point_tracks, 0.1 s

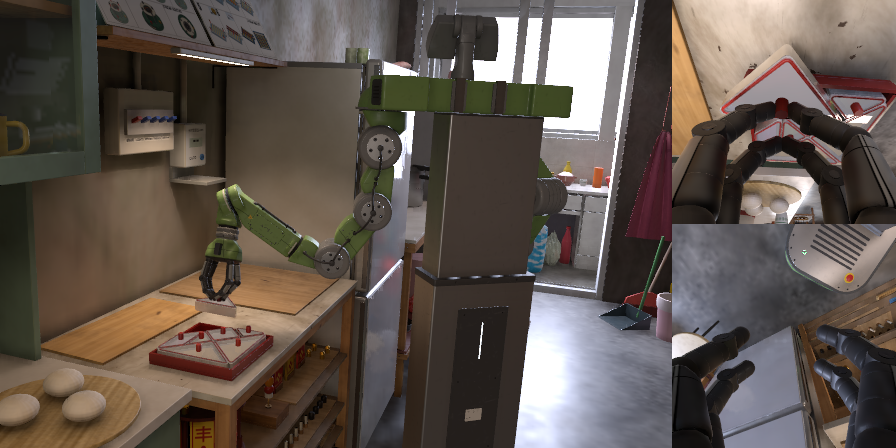R 352 138 1947, -5 98 20, -72 10 -69, 60, tips 18 -38 147, 18 37 147, -18 37 147, -18 -38 147. L -311 187 1539, -14 98 -13, 96 10 -25, 6, tips 19 9 145, 18 -13 145, -18 -6 145, -18 3 146. Base. Camera 616, 5 -98 -20
0: (444.7, 229.3, 1.923)
1: (448.6, 262.9, 1.974)
2: (434.2, 266.6, 1.920)
3: (0.018, -0.038, 0.147)
4: (0.018, 0.037, 0.147)
5: (-0.018, 0.037, 0.147)
6: (-0.018, -0.038, 0.147)
10: (223.7, 249.3, 1.554)
11: (220.7, 295.3, 1.535)
12: (211.7, 294.0, 1.542)
13: (0.019, 0.009, 0.145)
14: (0.018, -0.013, 0.145)
15: (-0.018, -0.006, 0.145)
16: (-0.018, 0.003, 0.146)
base: (0.000, 0.000, 0.000)

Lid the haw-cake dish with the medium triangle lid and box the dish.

0: (444.7, 229.3, 1.923)
1: (448.7, 262.9, 1.975)
2: (434.2, 266.6, 1.920)
4: (0.018, 0.038, 0.147)
5: (-0.018, 0.038, 0.147)
10: (214.3, 251.1, 1.535)
11: (215.7, 297.5, 1.519)
12: (207.8, 297.3, 1.518)
13: (0.018, -0.020, 0.127)
14: (0.017, 0.028, 0.117)
15: (-0.018, 0.034, 0.114)
16: (-0.018, -0.038, 0.112)
